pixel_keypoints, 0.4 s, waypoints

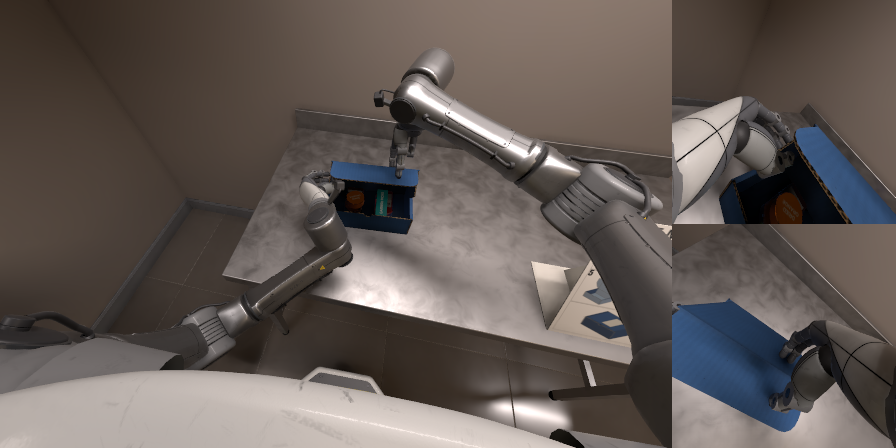R 157 -145 684, -7 88 47, 15 -46 88, 59, tips 12 13 134, 26 88 135, 7 89 135, -11 43 71. L -17 -128 753, 48 -40 78, 86 38 -33, 9, tips 17 -39 132, 26 -64 133, 5 -64 134, -11 -46 61. Base. Camera 677, 0 -58 -81

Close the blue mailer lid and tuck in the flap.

R569348490560427510558412496t500502500i500500500m500500500r500500500 L461449432495437438479426449t498513502i500487502m502489501r500503509 B500500500
